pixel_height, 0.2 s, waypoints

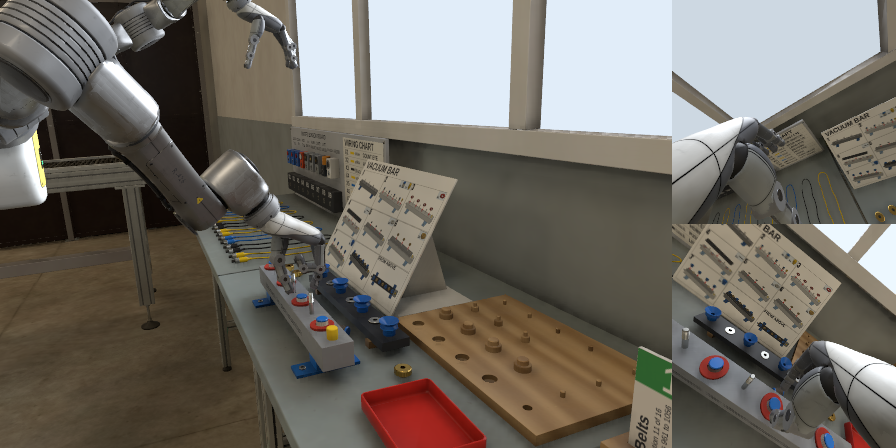R -78 324 865, 0 100 0, 93 0 36, 16, tips 15 28 134, 16 74 136, 7 47 80, -11 43 71. L -159 -91 1338, 0 100 0, -84 0 -54, 104, tips 9 10 133, 25 -112 135, 6 -113 135, -11 -113 131. Camera 415, -1 24 97, 100 5 0

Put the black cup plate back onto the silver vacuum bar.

R302268115500500500499t500499500i500500500m500500500r500500499 L270062506
